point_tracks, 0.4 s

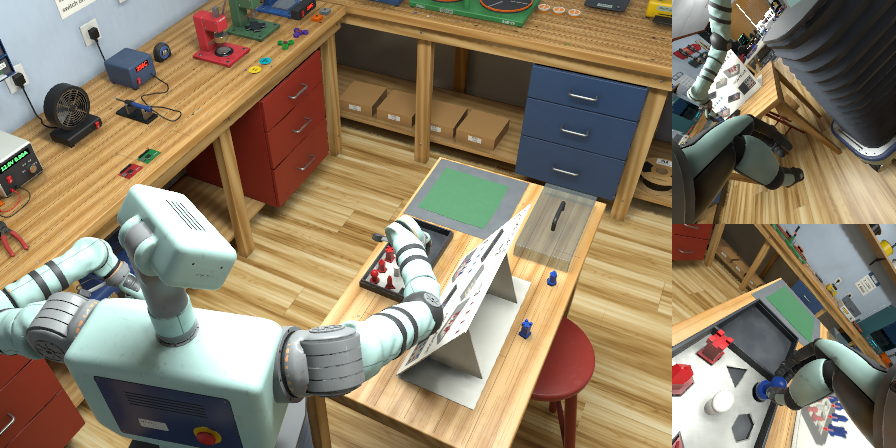R 219 90 1712, 6 72 69, 59 -59 56, 15, tips 13 26 104, 17 53 105, 3 54 106. L -454 216 1564, 6 72 69, -97 -11 21, 26, tips 12 -20 105, 18 -59 106, 4 -58 105. Base. Camera 1320, -6 -72 -69
0: (418.8, 224.3, 1.629)
1: (414.2, 260.9, 1.703)
2: (421.0, 252.8, 1.722)
3: (0.013, 0.026, 0.104)
4: (0.017, 0.053, 0.105)
5: (0.003, 0.054, 0.106)
10: (133.9, 279.4, 1.482)
11: (138.9, 310.9, 1.569)
12: (156.3, 313.6, 1.560)
13: (0.012, -0.020, 0.105)
14: (0.018, -0.059, 0.106)
15: (0.004, -0.058, 0.105)
base: (0.000, 0.000, 0.000)

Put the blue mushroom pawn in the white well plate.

0: (418.1, 225.2, 1.629)
1: (415.6, 259.8, 1.707)
2: (419.6, 255.0, 1.718)
3: (0.014, 0.033, 0.103)
4: (0.017, 0.050, 0.104)
5: (0.003, 0.050, 0.104)
10: (134.0, 279.4, 1.482)
11: (138.9, 310.9, 1.569)
12: (156.3, 313.6, 1.560)
14: (0.018, -0.058, 0.106)
15: (0.004, -0.059, 0.105)
